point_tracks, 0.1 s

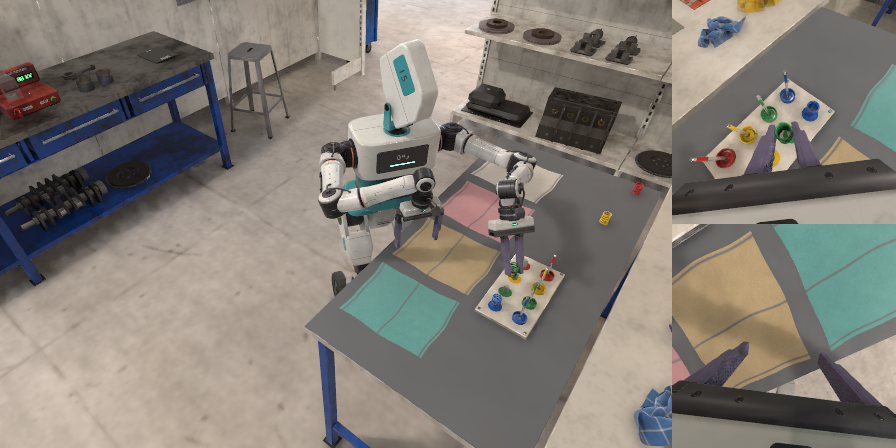R 279 54 1607, 2 74 67, -97 19 -18, 128. L 561 146 1461, 12 98 14, -98 14 -11, 29. Base. Camera 2052, -2 -74 -67
0: (418.8, 212.5, 1.526)
1: (435.1, 234.4, 1.621)
2: (395.2, 242.9, 1.594)
10: (510.5, 232.1, 1.444)
11: (505.7, 270.6, 1.458)
12: (520.3, 268.3, 1.463)
base: (0.000, 0.000, 0.000)

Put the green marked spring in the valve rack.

0: (418.8, 212.5, 1.527)
1: (435.2, 234.3, 1.621)
2: (395.3, 242.8, 1.594)
10: (508.2, 237.1, 1.446)
11: (504.5, 275.3, 1.460)
12: (516.8, 273.5, 1.464)
